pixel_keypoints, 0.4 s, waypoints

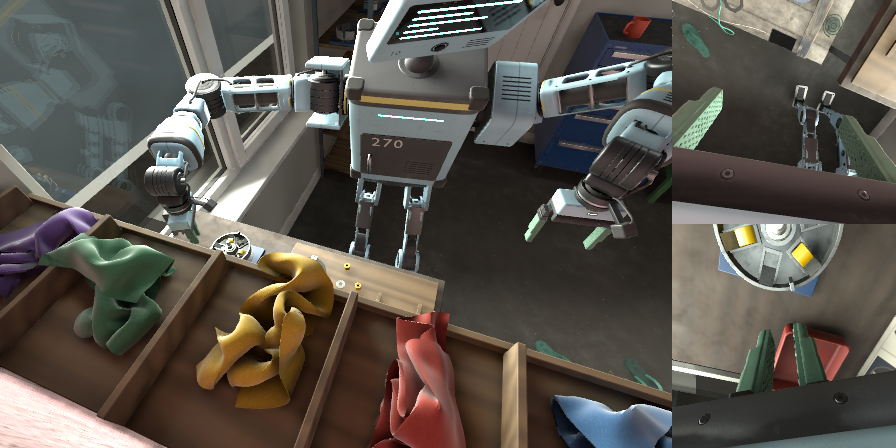R -402 35 932, 0 65 76, 17 75 -64, 19. L 482 32 705, 1 65 76, -98 -13 12, 110. Base. Camera 1685, -1 -65 -76

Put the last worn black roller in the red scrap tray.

R381466513391503510396516515 L754463500 B499500500
